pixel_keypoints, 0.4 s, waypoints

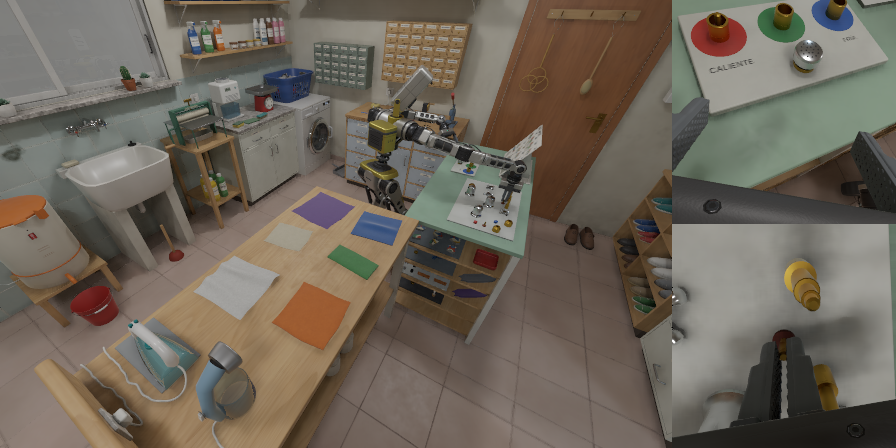R 987 -144 1641, 0 78 62, 84 34 -43, 7. L 867 -598 2104, 33 93 -15, -90 27 -34, 110. Base. Camera 1797, 1 -78 -63

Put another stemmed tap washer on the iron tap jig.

R677425484668452483670453487 B500500500
